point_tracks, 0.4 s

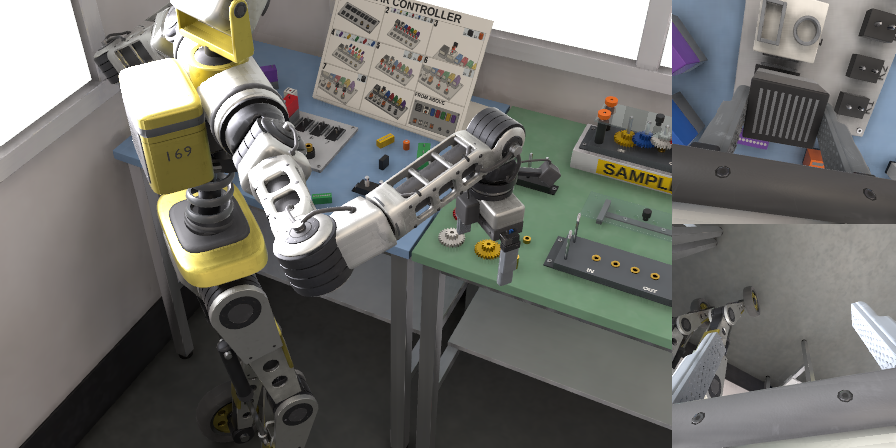R 219 39 1266, 4 75 67, 38 60 -70, 110. L -266 -373 2128, 22 80 56, -49 59 -64, 56. Base. Camera 1232, -4 -75 -67
0: (489.2, 186.8, 1.186)
1: (461.5, 223.0, 1.312)
2: (505.6, 277.9, 1.221)
10: (213.7, 28.7, 2.060)
11: (219.5, 80.5, 2.104)
12: (236.8, 66.0, 2.152)
base: (0.000, 0.000, 0.000)

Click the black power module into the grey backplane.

0: (489.3, 187.0, 1.186)
1: (461.5, 223.1, 1.311)
2: (505.7, 278.1, 1.220)
10: (216.0, 35.0, 2.078)
11: (223.0, 85.2, 2.126)
12: (237.8, 72.4, 2.167)
